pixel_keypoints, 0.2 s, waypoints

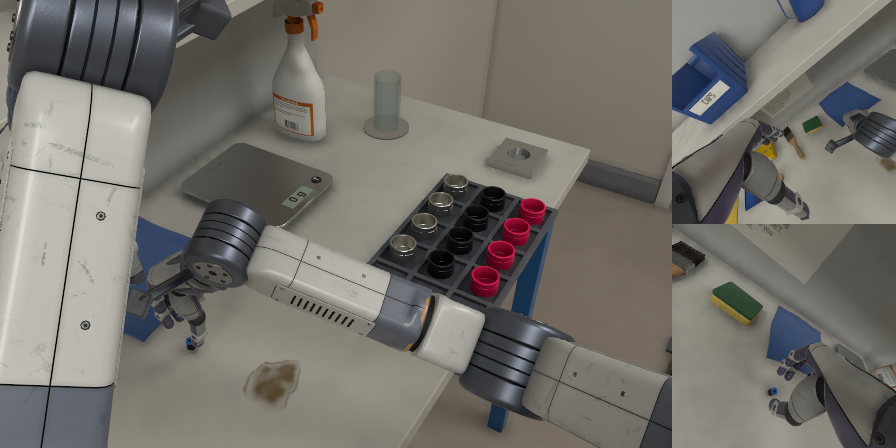R -194 131 878, 2 77 64, -71 -44 55, 35, tips 15 22 125, 24 72 125, 7 72 125, -10 40 66, -21 39 60. L -198 13 524, 2 77 64, 84 33 -43, 96, tips 15 12 123, 21 -106 124, 4 -106 125, -13 -107 122, -28 -104 102. Camera 709, -2 -77 -64

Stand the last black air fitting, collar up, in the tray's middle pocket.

R333551502363672501336636504t500500500i500500501m500500500r500500499l499500499 L194318500
